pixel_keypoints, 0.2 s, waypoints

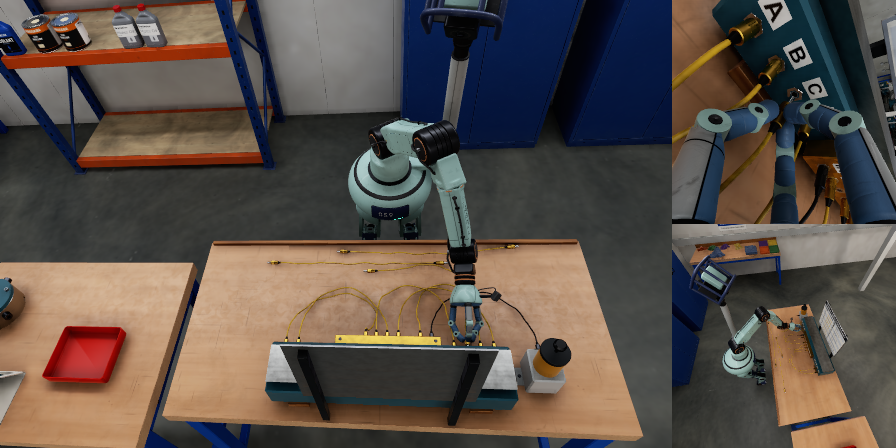R 378 326 1296, -2 97 -24, -92 -12 -38, 8, tips 0 -14 146, 8 4 144, -12 8 147. Base. Camera 1310, -10 -62 -78

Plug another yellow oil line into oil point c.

R627607492632669495627670498t500504498i499500499m505496497
